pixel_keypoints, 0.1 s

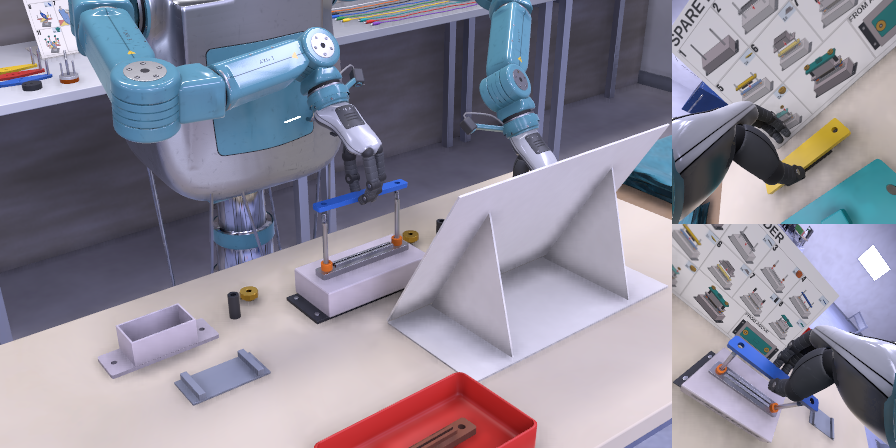R 40 -50 1318, 4 90 44, 55 35 -76, 15, tips 16 31 124, 25 61 126, 7 61 125. L 350 -24 1503, 3 90 44, -56 -35 75, 49, tips 15 -15 125, 24 -79 125, 6 -79 125. Base. Camera 713, -3 -90 -44

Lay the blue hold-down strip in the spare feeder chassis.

R523343501521450497528456505t502516495i498491497m499492497 L700401505681484505710505505t500500500i500500500m500501500
